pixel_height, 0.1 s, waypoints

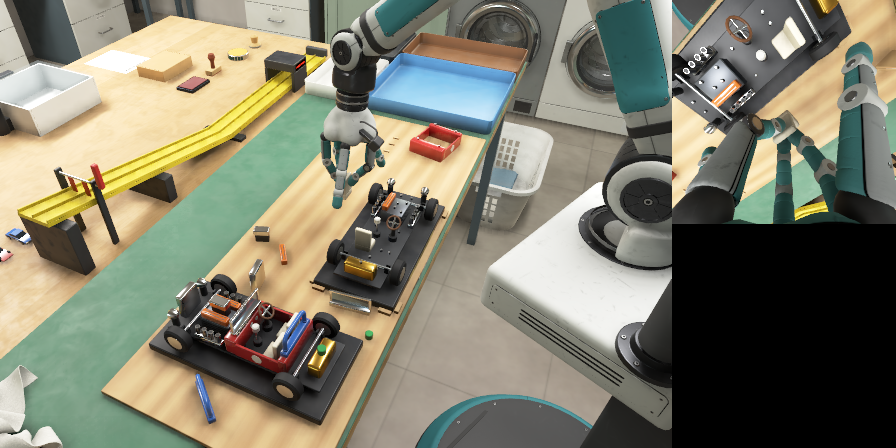R 19 595 839, -6 99 -11, -88 0 48, 5, tips 0 -11 146, 99 -32 141, 6 8 147, -6 9 146, -96 -31 142. Base. Camera 730, 0 65 76, 100 0 0

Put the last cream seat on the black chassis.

R350176146501520498498t500520487i501499500m489485488r511485489l500500500 B500500500
